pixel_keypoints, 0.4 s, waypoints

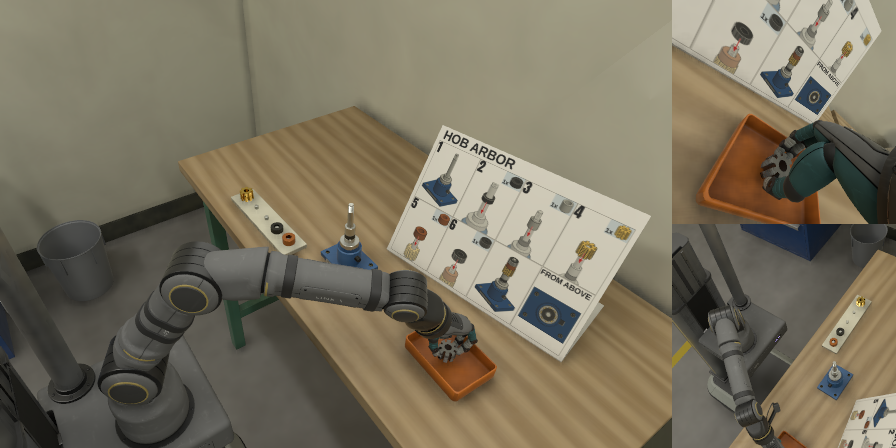R 202 225 894, -1 76 65, 97 -16 20, 27, tips 13 18 104, 20 58 106, 5 58 105. Base. Camera 781, 1 -76 -65

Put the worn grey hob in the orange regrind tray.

R621624507602690508618684504t501511498i499493498m500495498
